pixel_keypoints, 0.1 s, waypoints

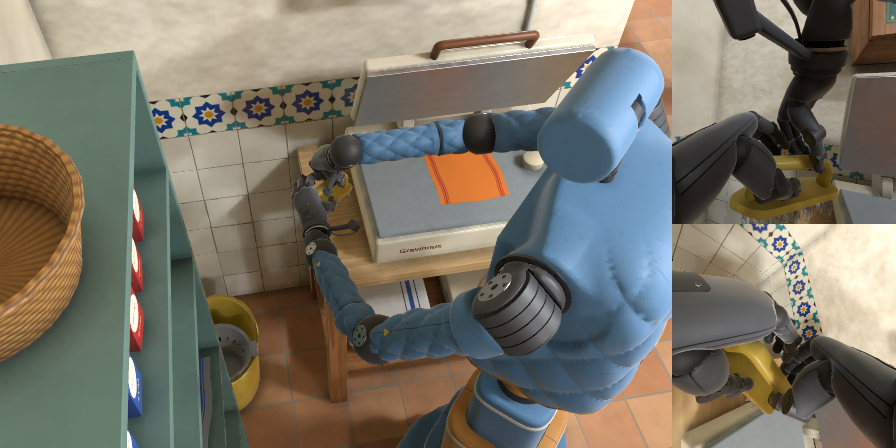R -4 -111 1690, 32 41 85, -75 -45 49, 19, tips 17 28 123, 25 63 125, 6 65 124, -14 57 120. L -33 -82 1666, 27 -31 91, 63 77 7, 43, tips 17 -17 123, 26 -77 125, 6 -77 124, -15 -77 121. Camera 1431, -1 -63 -77

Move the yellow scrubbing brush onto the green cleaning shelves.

R481396499501435502494429497t503524491i499485495m500491497r500499500 L470468500492460500479436501t500496500i500507500m500507500r500507500
